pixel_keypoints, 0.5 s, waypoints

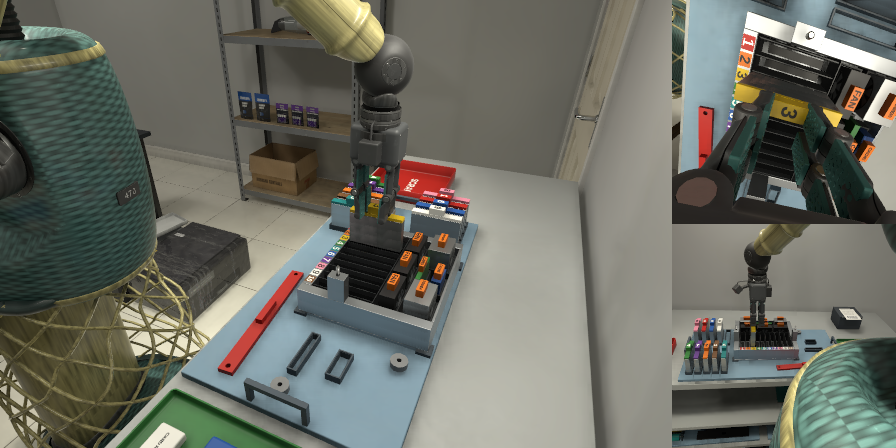R 67 -30 719, -1 87 50, 90 22 -36, 29. Base. Camera 1372, -1 -86 -51

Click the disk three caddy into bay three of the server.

R541384511531480501542484516 B500500500
